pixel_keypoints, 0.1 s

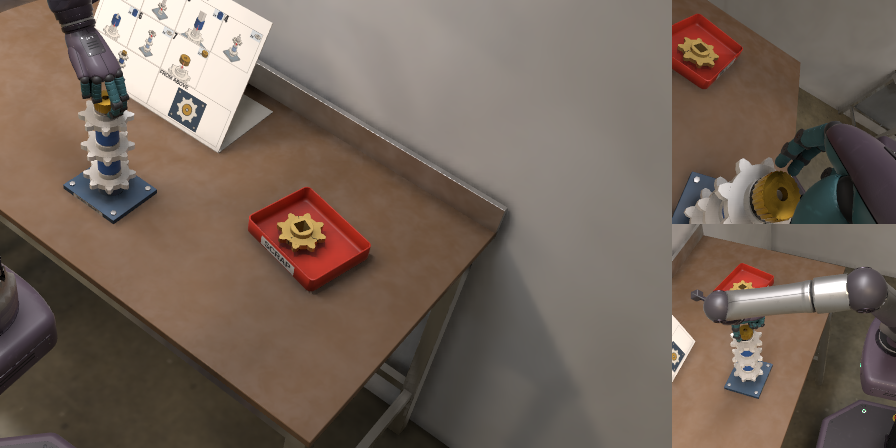R -419 -226 1610, -15 67 73, 63 64 -45, 54, tips 15 12 124, 24 81 125, 6 81 125, -10 41 66, -21 39 59. Camera 1320, 15 -67 -73

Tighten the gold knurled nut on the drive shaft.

R268233500254304493287323508t500500500i500500500m500500500r500500500l500500500
